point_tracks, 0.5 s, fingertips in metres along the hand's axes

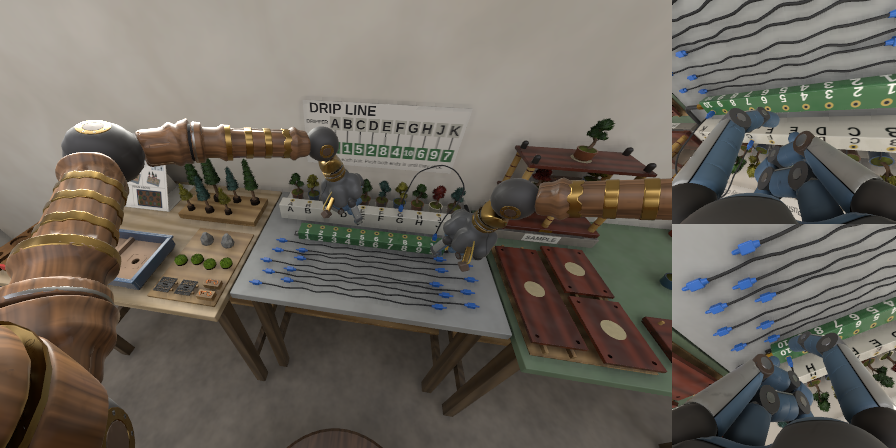R 325 79 761, -10 45 89, -29 -86 41, 0, tips 0 33 124, 22 0 179, 0 -29 67, -23 0 178. L 57 -30 838, 32 58 75, -86 50 -2, 0, tips 0 -33 124, 23 0 178, 0 28 67, -23 0 179. Base. Camera 700, 0 -73 -68
0: (467.8, 232.5, 0.655)
1: (446.7, 252.7, 0.757)
2: (443.5, 246.5, 0.765)
3 thumb: (0.000, 0.033, 0.124)
4 index: (0.022, 0.000, 0.179)
5 middle: (0.000, -0.029, 0.067)
6 ring: (-0.023, 0.000, 0.178)
10: (341.3, 188.7, 0.748)
11: (349.9, 215.4, 0.837)
12: (355.2, 212.4, 0.838)
13 thumb: (0.000, -0.033, 0.124)
14 index: (0.023, 0.000, 0.178)
15 middle: (0.000, 0.028, 0.067)
16 ring: (-0.023, 0.000, 0.179)
base: (0.000, 0.000, 0.000)

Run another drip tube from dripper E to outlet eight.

0: (458.6, 233.1, 0.640)
1: (449.0, 266.5, 0.713)
2: (442.6, 262.3, 0.725)
3 thumb: (0.000, 0.034, 0.121)
4 index: (0.023, 0.001, 0.178)
5 middle: (0.001, 0.008, 0.026)
6 ring: (-0.022, 0.000, 0.178)
10: (311.9, 199.8, 0.709)
11: (309.3, 231.4, 0.788)
12: (315.8, 230.8, 0.791)
13 thumb: (0.000, -0.035, 0.122)
14 index: (0.023, 0.000, 0.179)
15 middle: (0.001, -0.008, 0.026)
16 ring: (-0.023, 0.000, 0.178)
